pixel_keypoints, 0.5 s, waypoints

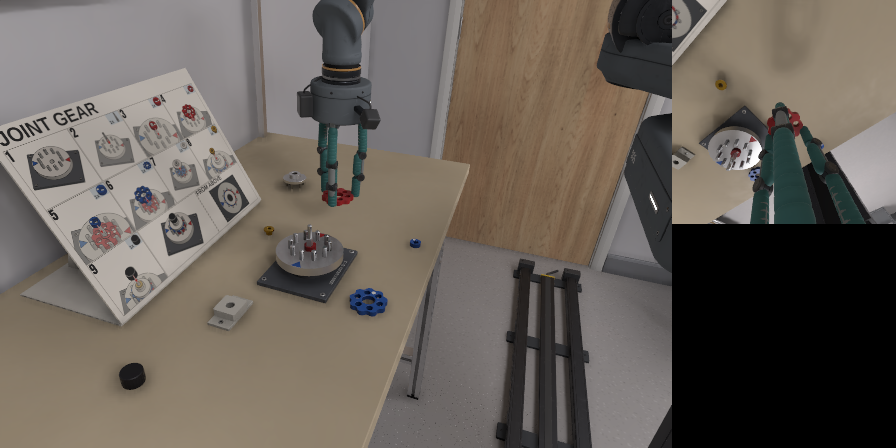R 3 -61 863, -3 87 50, 28 -47 84, 51. Base. Camera 464, 2 -87 -50

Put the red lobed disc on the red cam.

R484355387464464414501454376 B500500500
